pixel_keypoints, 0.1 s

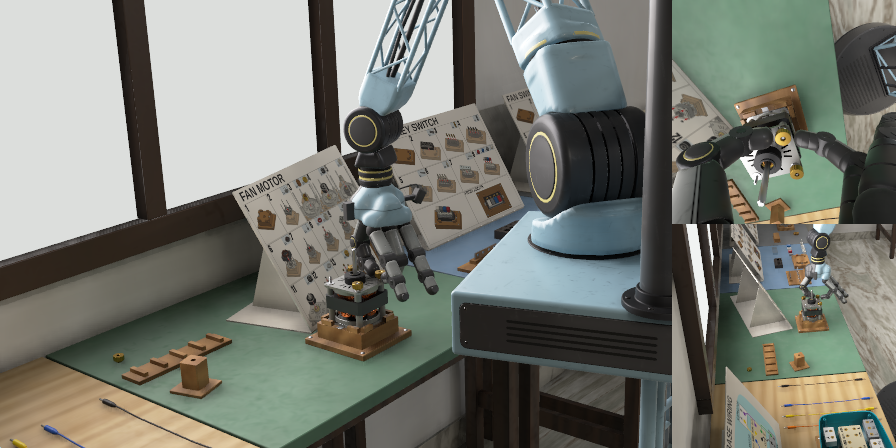R 80 97 1786, 5 96 28, 48 23 -85, 25, tips 0 -25 158, 30 123 159, 0 23 160, -30 124 157. Base. Camera 1524, -6 -96 -29

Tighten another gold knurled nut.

R540483500538574499548583502t500502500i500502499m500498500r500500500 B500500500
